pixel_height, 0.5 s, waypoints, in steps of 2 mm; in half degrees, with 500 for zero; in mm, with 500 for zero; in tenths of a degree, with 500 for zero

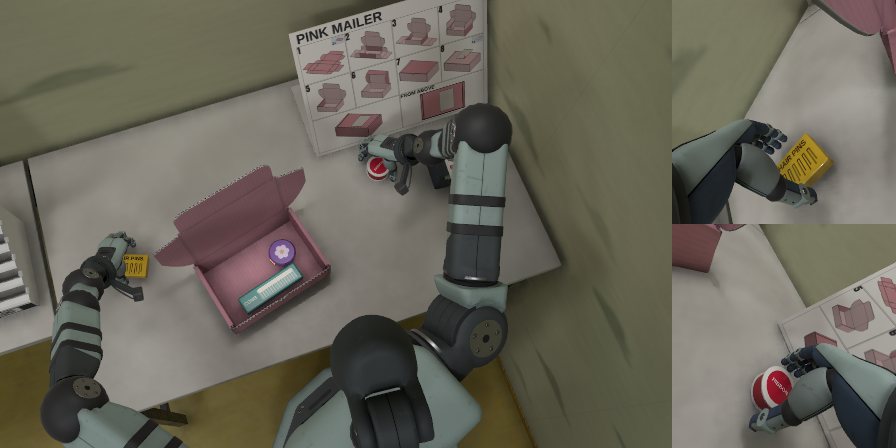R 96 1316 589, -5 100 -7, -78 0 62, 72, tips 13 -3 104, 18 81 105, 3 82 105, -11 82 102. L -432 1309 367, 0 100 0, -2 0 -100, 68, tips 13 1 105, 18 -80 105, 3 -79 105, -11 -80 102. Base. Camera 2143, 0 95 33, 100 0 0

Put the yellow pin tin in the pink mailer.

R377166413500500500499t500500500i500500500m500500500r501500500 L130264408500500500499t500500500i500500500m500500500r500500500
